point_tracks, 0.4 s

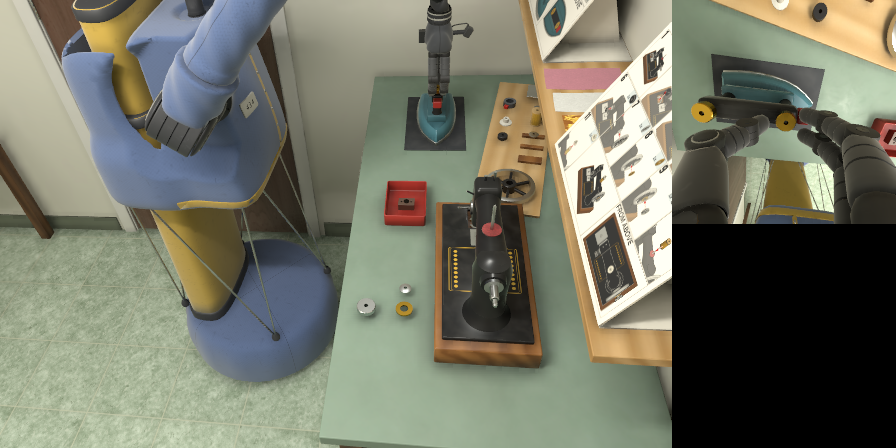R 271 -379 1576, 9 71 70, -7 70 -71, 38, tips 0 -31 176, 15 29 178, -15 30 178. Base. Camera 1801, -9 -71 -70
0: (437.4, 40.5, 1.492)
1: (435.4, 76.3, 1.596)
2: (436.6, 87.8, 1.555)
3: (0.000, -0.031, 0.176)
4: (0.015, 0.029, 0.178)
5: (-0.015, 0.030, 0.178)
base: (0.000, 0.000, 0.000)

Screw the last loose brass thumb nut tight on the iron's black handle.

0: (436.9, 41.3, 1.493)
1: (427.3, 79.1, 1.593)
2: (444.2, 86.1, 1.561)
